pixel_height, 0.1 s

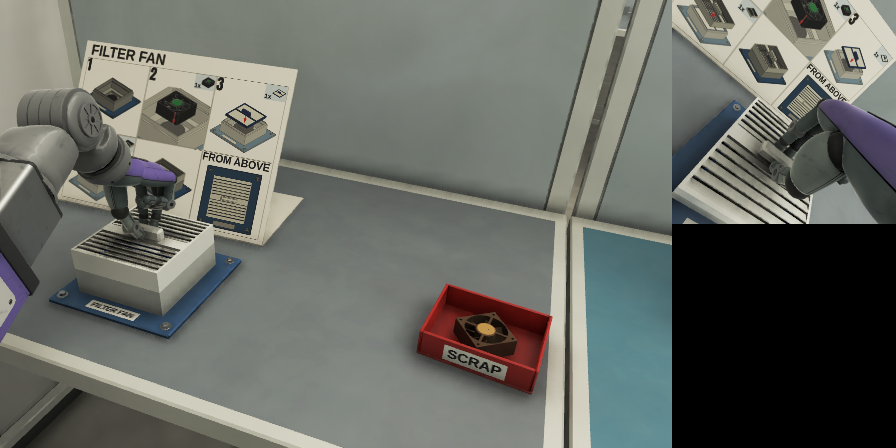R -257 419 692, 4 100 1, 33 -2 95, 9, tips 14 36 121, 23 61 122, 6 60 122, -8 29 64, -17 31 56. Base. Camera 514, 2 50 87, 100 -5 0

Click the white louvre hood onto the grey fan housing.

R142226097499500500491t500513495i499493498m499492497r500500499l501500501 B500500500
